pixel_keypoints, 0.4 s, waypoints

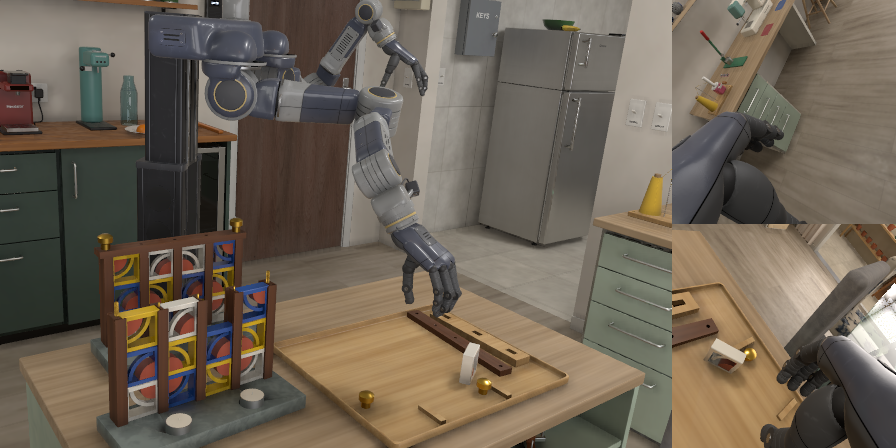R 156 134 1156, -9 95 29, 87 22 -45, 44, tips 15 17 124, 21 76 125, 4 77 125, -12 77 122, -28 79 109. L 188 -383 1905, -8 96 28, -99 -10 6, 96, tips 15 12 123, 21 -106 124, 4 -106 125, -13 -107 122, -28 -104 102. Base. Camera 604, 7 -96 -28

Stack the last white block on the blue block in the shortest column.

R645566544620653538652664545t500500500r500500500l500500500 L569234500t500500500 B500500500
